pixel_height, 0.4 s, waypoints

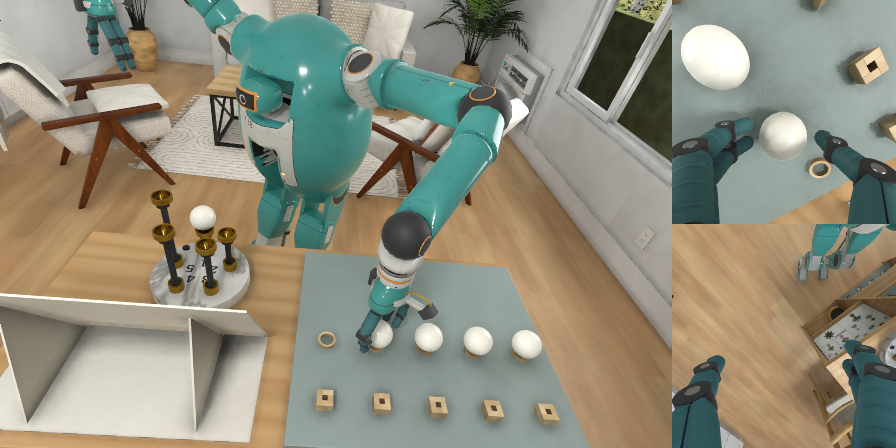R -525 322 1003, 0 100 0, 80 0 -61, 126, tips 0 -75 146, 12 74 147, -12 74 147. L 138 594 442, 0 100 0, -65 0 -76, 67, tips 0 43 145, 12 -41 147, -12 -42 147. Base. Camera 646, 6 62 78, 100 -10 0

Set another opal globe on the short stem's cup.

R109055324500500500500 L379330054500499500491t500492500i500508500m500508500 B500500500
